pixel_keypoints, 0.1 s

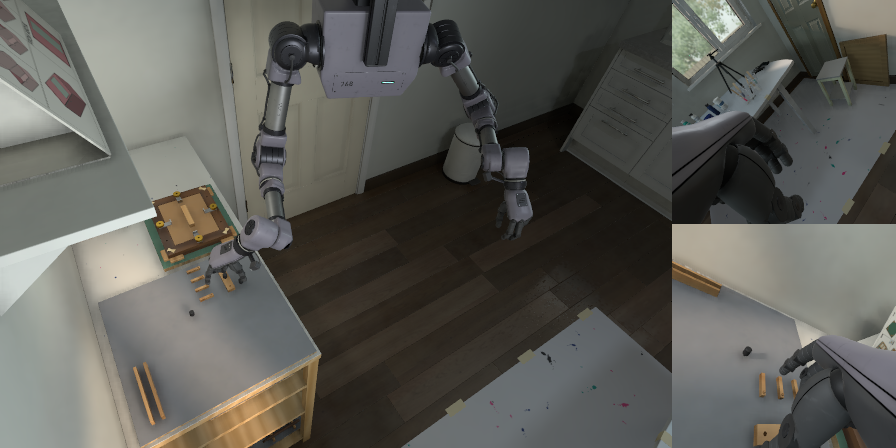R -328 160 1241, -12 67 73, -99 -1 -14, 62, tips 15 -7 124, 25 96 127, 5 43 74, -11 40 66, -27 38 59. L 524 19 1318, -8 68 73, -20 -73 65, 34, tips 15 -23 124, 23 -71 125, 5 -71 125, -11 -40 66, -27 -38 60. Base. Camera 1142, 8 -67 -73

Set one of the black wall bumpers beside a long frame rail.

R372550484388585487364590481t500510500i499493499m500501500r500500500l500500499 L680467500659496502669519497t500500500i500500500m500500499r500500500l500500499 B500500500
